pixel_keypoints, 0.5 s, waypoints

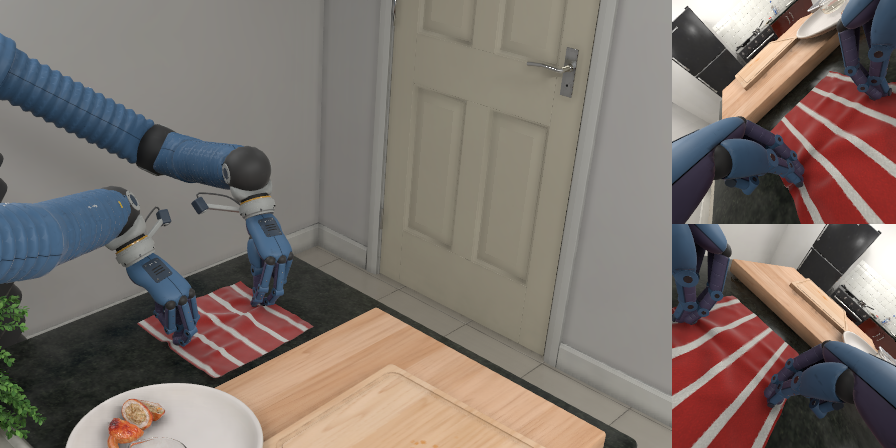R -265 186 1524, 5 85 52, 77 30 -56, 0, tips 14 39 143, 24 43 143, 6 45 142, -9 36 58. L -139 135 1636, -13 92 37, -62 -37 69, 0, tips 15 -33 144, 24 -41 142, 6 -42 142, -9 -35 58. Camera 1777, 3 -90 -44

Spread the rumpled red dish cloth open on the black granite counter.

R330561498t502514498i497492496m500494497r500500500 L426506498417594498423601498t500486499i497506497m499507496r499499499
